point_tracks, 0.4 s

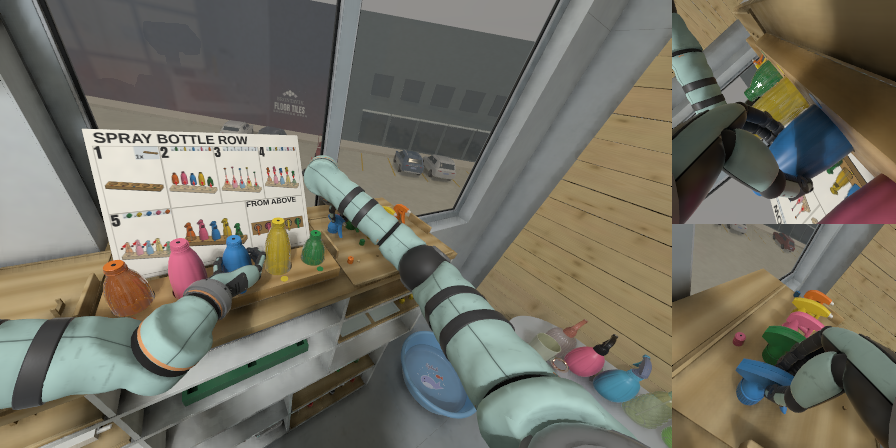R 5 -15 675, -25 67 70, 87 -16 47, 10, tips 13 28 104, 17 50 105, 3 51 105. L -197 67 445, -49 -39 78, -87 15 -47, 44, tips 12 -10 104, 18 -69 105, 4 -64 105. Base. Head -31 19. Camera 416, 15 -82 -55
0: (348.2, 186.8, 0.592)
1: (332.1, 218.8, 0.668)
2: (340.9, 217.3, 0.683)
3: (0.013, 0.028, 0.104)
4: (0.017, 0.050, 0.105)
5: (0.003, 0.051, 0.105)
10: (247.1, 296.0, 0.352)
11: (218.0, 260.7, 0.430)
12: (252.6, 253.5, 0.460)
13: (0.012, -0.010, 0.104)
14: (0.018, -0.069, 0.105)
15: (0.004, -0.064, 0.105)
base: (0.000, 0.000, 0.000)
head: (-0.548, 0.337)

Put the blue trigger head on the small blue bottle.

0: (349.1, 182.8, 0.585)
1: (334.3, 215.3, 0.664)
2: (340.1, 214.4, 0.673)
3: (0.014, 0.042, 0.099)
4: (0.017, 0.040, 0.102)
5: (0.004, 0.046, 0.103)
10: (247.2, 296.1, 0.352)
11: (222.6, 259.8, 0.434)
12: (248.6, 254.4, 0.456)
13: (0.013, -0.026, 0.102)
14: (0.018, -0.057, 0.104)
15: (0.004, -0.056, 0.104)
